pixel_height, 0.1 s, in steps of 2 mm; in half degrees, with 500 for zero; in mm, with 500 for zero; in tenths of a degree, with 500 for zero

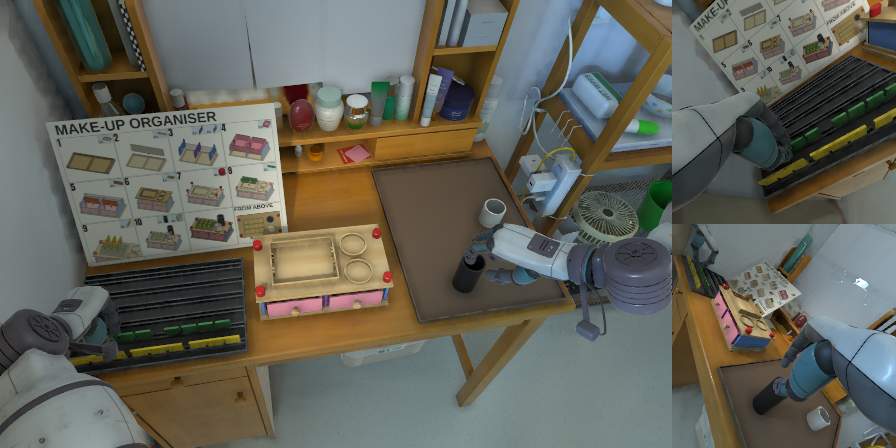R 294 715 459, -22 92 32, -75 -37 55, 12, tips 21 35 153, 23 81 155, 9 55 93. L -386 814 355, -1 100 1, 16 1 -99, 0, tips 22 -49 153, 30 -68 155, 6 -69 155. Base. Camera 1605, 3 79 61, 100 -4 0

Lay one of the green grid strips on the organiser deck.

R482264445500500500501t500501499i500500500m500500500 L106332401t501490496i500507498m500504499 B500500500
